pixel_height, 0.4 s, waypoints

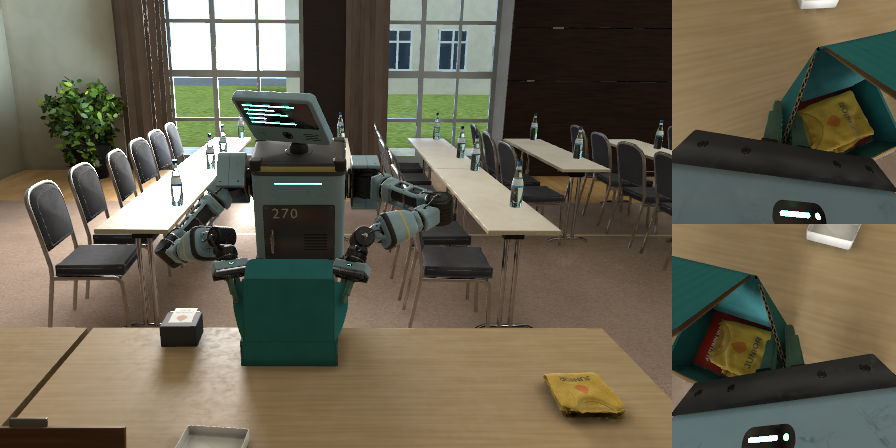R -295 730 1638, 31 75 -59, -87 -3 -49, 6. L 21 733 1640, -31 74 -59, -88 1 48, 7. Base. Camera 941, 0 29 96, 100 -1 0

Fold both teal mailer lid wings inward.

R239297210501519499502 L338298206500482499501 B500500500
